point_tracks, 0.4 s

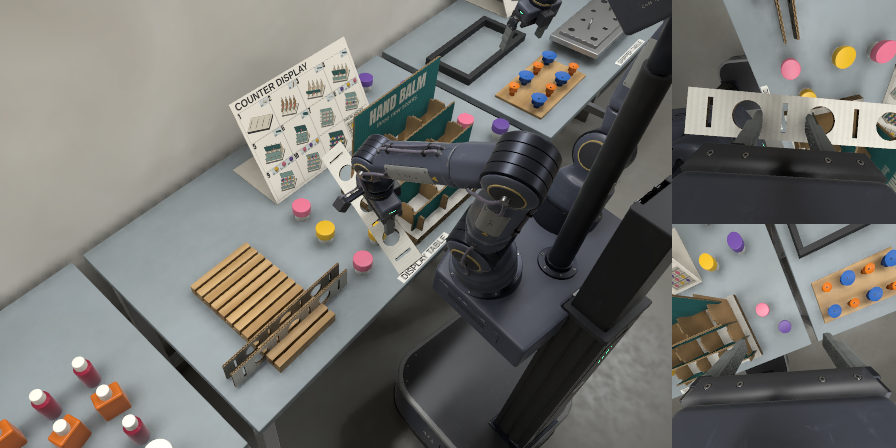R 489 -487 1491, -10 48 87, 87 -38 31, 110. L 100 -13 1247, 12 49 86, -47 -73 49, 58. Base. Camera 1183, 0 -63 -78
0: (539.7, 0.3, 1.387)
1: (501.6, 44.8, 1.471)
2: (539.7, 31.0, 1.511)
10: (377.0, 187.5, 1.144)
11: (371.4, 204.6, 1.266)
12: (389.4, 230.4, 1.228)
base: (0.000, 0.000, 0.000)

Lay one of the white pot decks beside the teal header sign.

0: (539.6, 0.3, 1.387)
1: (501.5, 44.8, 1.471)
2: (539.7, 31.0, 1.511)
10: (392.6, 176.3, 1.162)
11: (385.7, 198.6, 1.280)
12: (393.6, 222.9, 1.242)
